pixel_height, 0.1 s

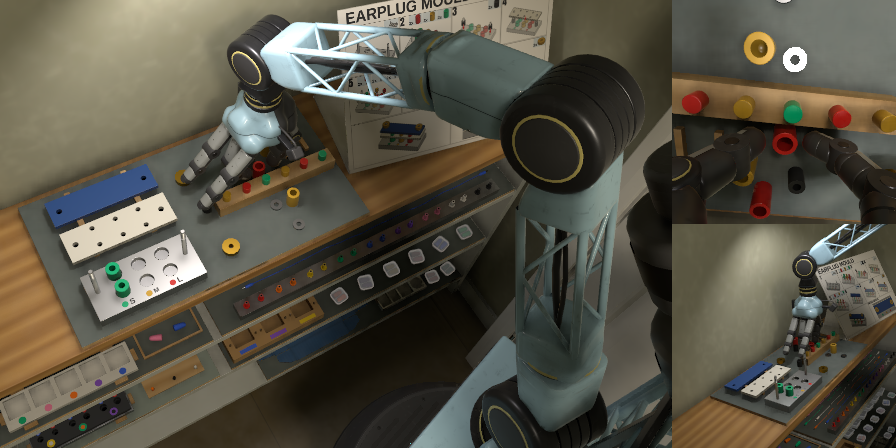R -5 1058 724, 0 100 0, -82 0 -57, 32, tips 0 -28 176, 30 125 157, 0 27 178, -30 122 159. Camera 1108, 11 86 50, 99 -12 0

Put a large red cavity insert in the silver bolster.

R258164046500500500500t500500500i500500500m500500500r500503497
